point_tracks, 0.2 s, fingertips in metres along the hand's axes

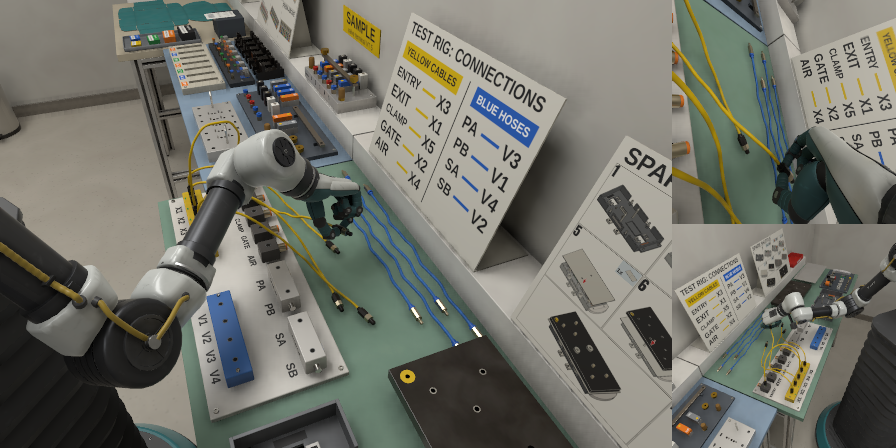R 13 18 835, 34 86 39, 56 -51 65, 1, tips 18 34 107, 18 57 108, 6 45 63, -10 43 56, -22 42 51. Base. Camera 1480, 0 -77 -64
0: (318.7, 172.5, 0.789)
1: (338.9, 236.0, 0.828)
2: (345.5, 229.7, 0.842)
3 thumb: (0.018, 0.034, 0.107)
4 index: (0.018, 0.057, 0.108)
5 middle: (0.006, 0.045, 0.063)
6 ring: (-0.010, 0.043, 0.056)
7 little: (-0.022, 0.042, 0.051)
base: (0.000, 0.000, 0.000)

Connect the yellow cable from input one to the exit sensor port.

0: (319.3, 192.5, 0.803)
1: (345.0, 253.4, 0.836)
2: (351.1, 247.1, 0.849)
3 thumb: (0.021, 0.057, 0.092)
4 index: (0.024, 0.036, 0.092)
6 ring: (-0.011, 0.043, 0.056)
